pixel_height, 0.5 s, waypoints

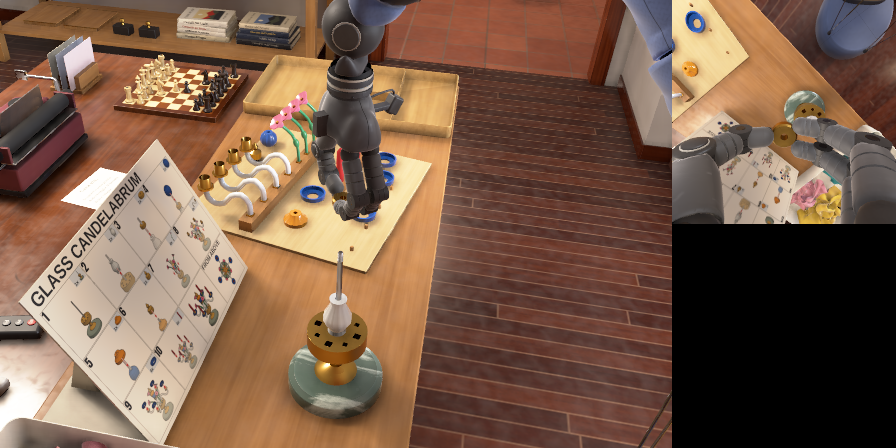R 27 569 824, -1 100 2, 47 2 -88, 21, tips 0 -24 159, 15 19 160, -15 20 161. Base. Camera 861, 2 59 80, 100 -3 0

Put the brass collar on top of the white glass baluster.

R341237287498490499485t500508497i500492496m500492496 B500500500
